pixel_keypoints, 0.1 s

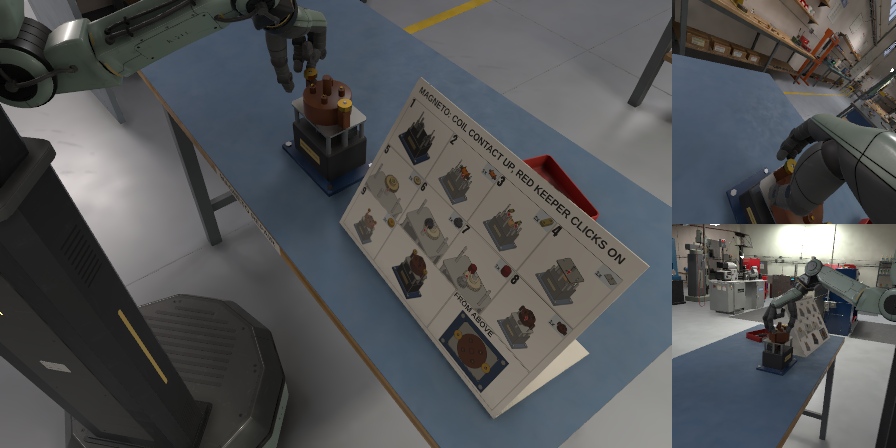R -74 -275 942, 2 63 78, 42 -71 56, 45, tips 19 28 148, 30 85 149, 10 99 151, -14 49 73. Base. Camera 738, -2 -64 -77

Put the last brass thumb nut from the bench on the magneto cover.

R470190491465300488483266494t501491500i501508500m498493496r500500506 B500500500
